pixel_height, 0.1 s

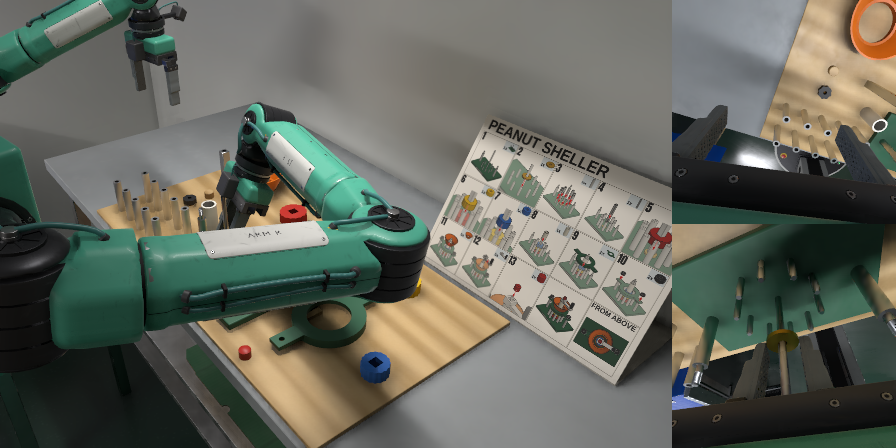R -186 617 911, -39 90 -21, 48 0 -88, 31. L -371 486 1256, 0 100 0, 75 0 -66, 110. Camera 723, 1 54 84, 100 -1 0

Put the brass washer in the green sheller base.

R226238100500500500497 L156091238500500500500
